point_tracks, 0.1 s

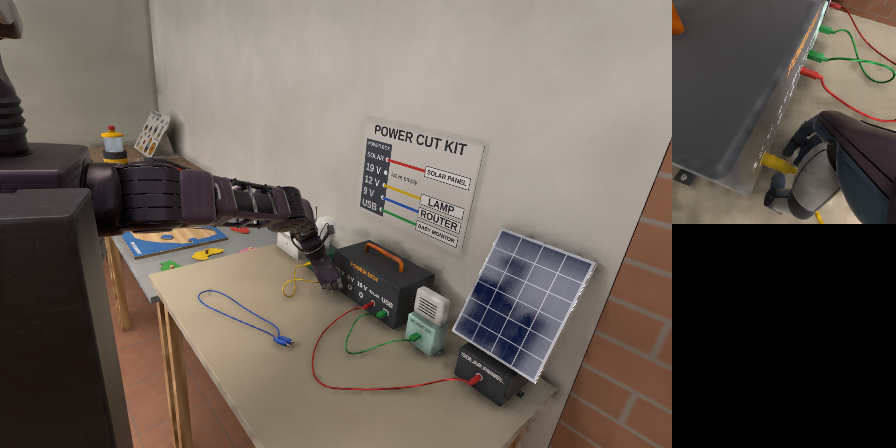R -7 182 1172, 12 64 76, 53 61 -59, 10, tips 14 23 91, 15 56 92, 6 37 62, -8 34 55, -18 33 50. Base. Camera 639, 8 -92 -37
0: (327.6, 260.6, 1.080)
1: (330.2, 279.1, 1.181)
2: (335.4, 286.1, 1.163)
3: (0.014, 0.023, 0.091)
4: (0.015, 0.056, 0.092)
5: (0.006, 0.037, 0.062)
6: (-0.008, 0.034, 0.055)
7: (-0.018, 0.033, 0.050)
base: (0.000, 0.000, 0.000)

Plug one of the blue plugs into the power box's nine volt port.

0: (325.9, 257.6, 1.069)
1: (328.7, 276.5, 1.170)
2: (334.0, 283.6, 1.151)
7: (-0.018, 0.033, 0.049)
